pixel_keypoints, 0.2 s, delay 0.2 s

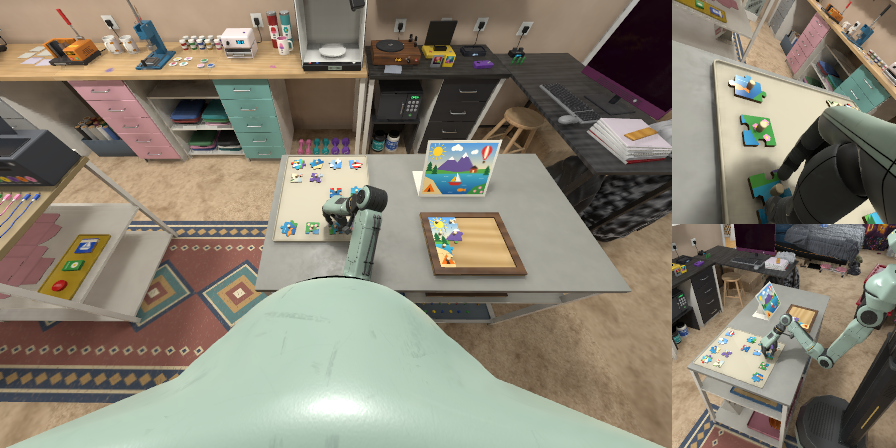R -3 3 859, 1 54 84, -76 -54 36, 10, tips 20 35 148, 21 78 150, 8 52 90, -14 49 80. Base. Head 0 57. Camera 755, -1 -54 -84

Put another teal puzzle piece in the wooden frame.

R498471498500501501496497496t500506500i501493500m500500500r500500500 B500500500
